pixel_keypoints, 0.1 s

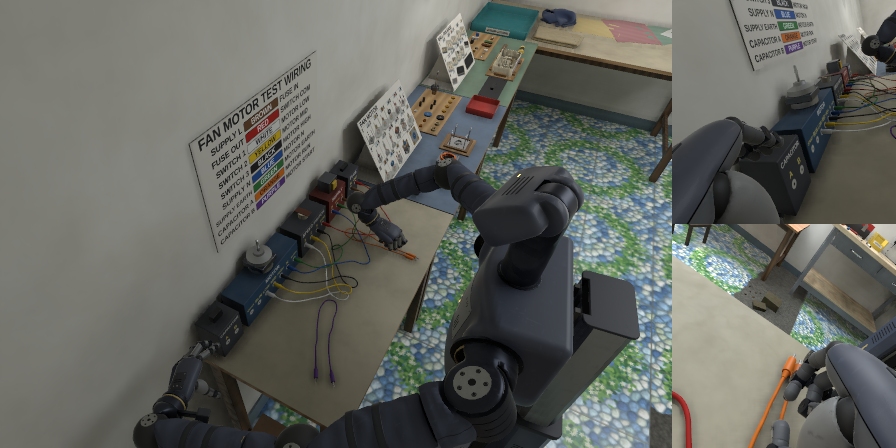R 199 77 1555, 15 69 71, 89 22 -40, 10, tips 18 29 106, 17 65 108, 6 43 74, -10 40 66, -21 39 59. L -296 358 1074, 35 23 91, 13 95 -29, 96, tips 15 12 123, 21 -106 124, 4 -106 125, -13 -107 122, -28 -104 102. Camera 1166, 1 -71 -70

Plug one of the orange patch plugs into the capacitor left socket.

R552499503552532501557534504t500504501i501495500m500500500r500500500l500500500 L347722500
